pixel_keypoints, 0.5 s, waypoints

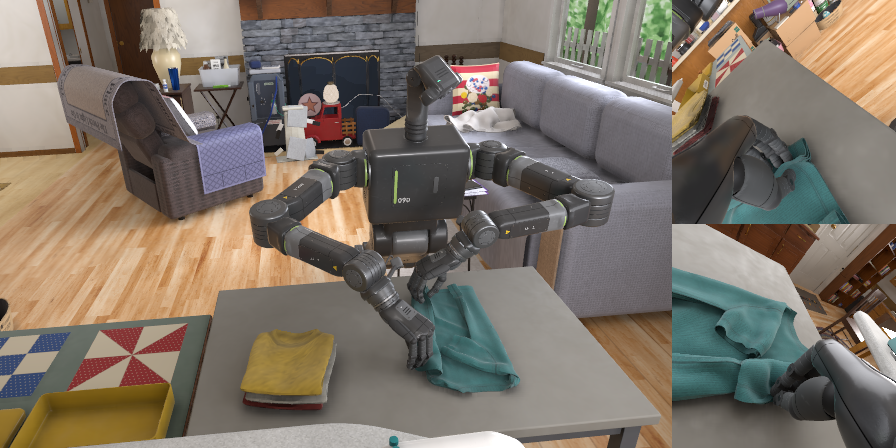R 176 284 1099, 12 92 36, 81 12 -58, 0, tips 14 44 124, 22 49 125, 3 49 127, -13 47 122, -28 49 110. L 233 180 1320, -2 90 43, 100 2 0, 9, tips 16 -41 121, 21 -63 124, 4 -66 124, -12 -65 121, -27 -67 109. Base. Camera 1547, -4 -90 -42

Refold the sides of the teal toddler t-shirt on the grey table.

R577626501577696501585700501t503521491i498488495m501493496r500500500l500500500 L594543500597604500582604501t499508503i500499501m500500501r500504500l500504500 B500500500
